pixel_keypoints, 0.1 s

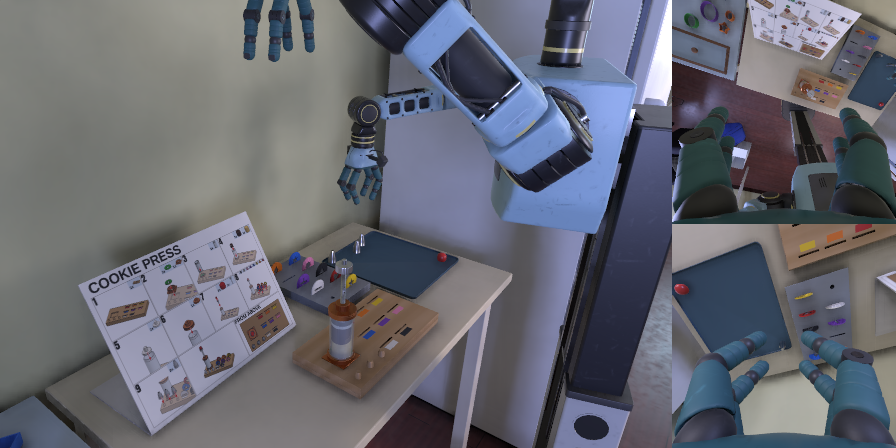R 63 -76 1358, -3 92 40, -80 22 -56, 35, tips 19 -25 131, 19 26 131, -19 25 131, -19 -25 131. L -80 -260 754, -2 91 41, 32 -38 87, 112, tips 19 66 131, 19 -66 131, -19 -66 131, -19 66 131. Base. Camera 745, 2 -91 -41

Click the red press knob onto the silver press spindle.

R540401537542460540532469533t500501500i500500501m500500500r500500500 L443118500 B500500500
